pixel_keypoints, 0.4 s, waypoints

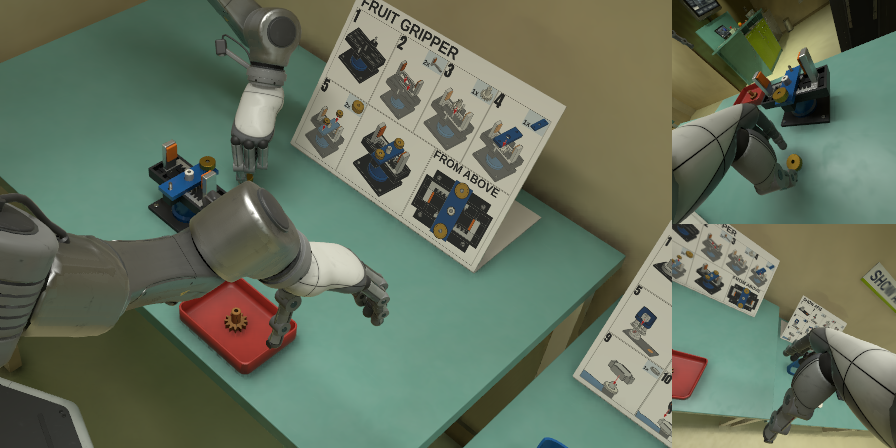R -19 110 1132, -9 70 70, 89 -27 38, 104, tips 9 -10 133, 25 112 135, 7 113 135, -11 113 131. L -152 -97 1635, -8 70 71, 15 -69 70, 21, tips 14 -25 134, 16 -77 135, 7 -46 80, -11 -44 71. Base. Camera 1132, 9 -70 -70

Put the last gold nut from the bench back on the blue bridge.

R491533500435662500529615500 L409345509411417507406436509t500500500i500500500m500500500r500500500 B500500500
